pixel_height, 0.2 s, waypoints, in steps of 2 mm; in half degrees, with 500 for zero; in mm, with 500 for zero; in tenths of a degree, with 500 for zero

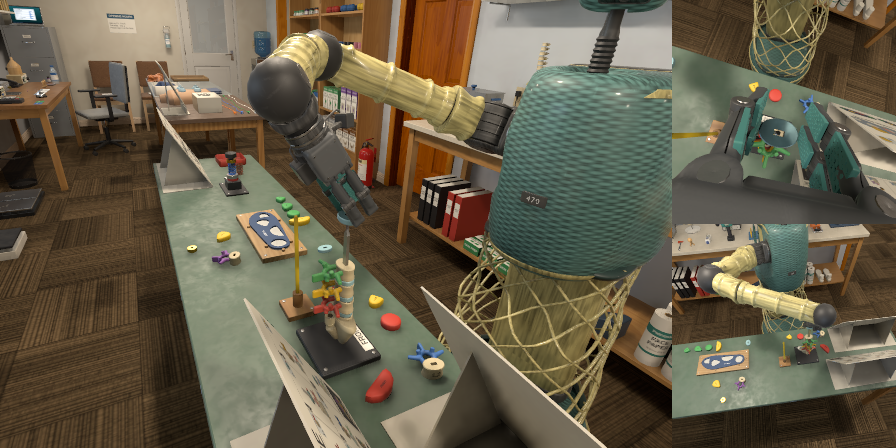R 39 259 615, 50 83 25, 45 0 -89, 46. Base. Camera 1316, 2 44 90, 100 -3 0

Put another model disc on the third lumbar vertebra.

R352206526500500500490 B500500500
